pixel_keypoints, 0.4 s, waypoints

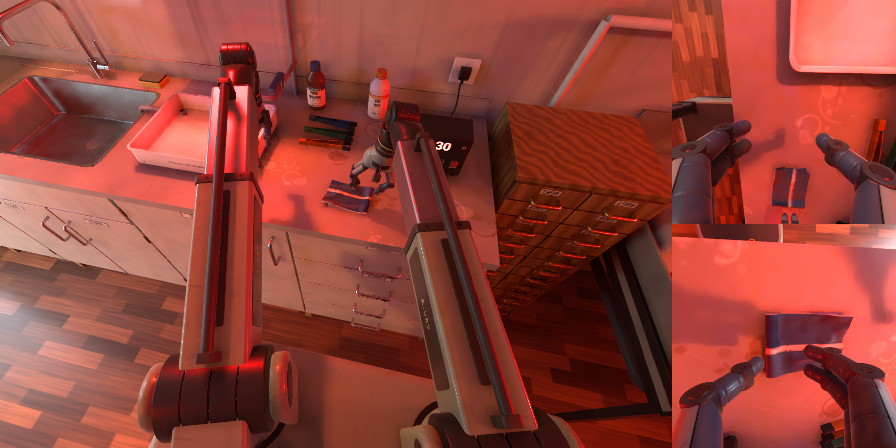R 88 -104 865, -22 51 83, -95 -30 -7, 43, tips 0 -31 145, 12 29 146, -12 29 147. L -196 -189 819, 0 57 82, 25 -80 55, 70, tips 0 44 145, 12 -43 147, -12 -44 146. Camera 1615, 0 -57 -82

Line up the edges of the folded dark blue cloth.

R534388485539440482514432491t500497500i500503500m500504500 L416335500431377497420408503t500500500i500500500m500500500
